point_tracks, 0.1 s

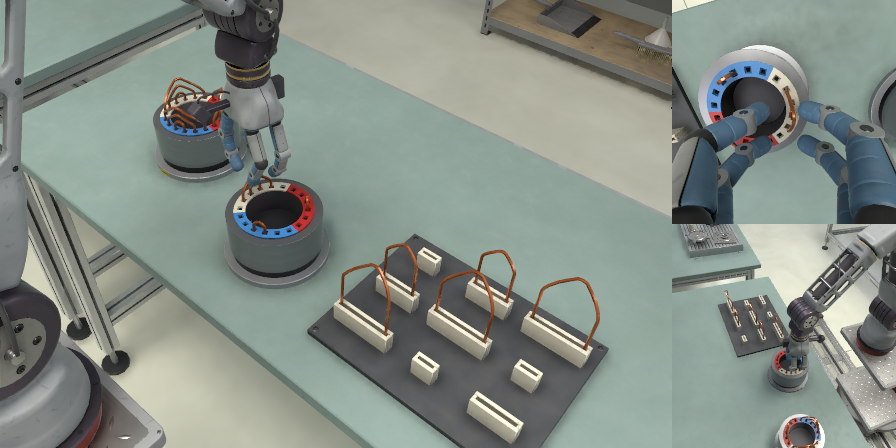R -121 -88 991, -2 73 68, -61 -55 57, 25, tips 18 -20 147, 18 21 147, -18 21 146, -18 -21 146. Base. Camera 1636, 1 -71 -71
0: (249.2, 95.4, 0.909)
1: (262.9, 172.2, 0.978)
2: (246.6, 157.1, 1.004)
3: (0.018, -0.020, 0.147)
4: (0.018, 0.021, 0.147)
5: (-0.018, 0.021, 0.146)
6: (-0.018, -0.021, 0.146)
base: (0.000, 0.000, 0.000)

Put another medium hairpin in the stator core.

0: (255.8, 90.2, 0.896)
1: (268.2, 168.7, 0.964)
2: (253.3, 152.8, 0.991)
6: (-0.018, -0.020, 0.146)
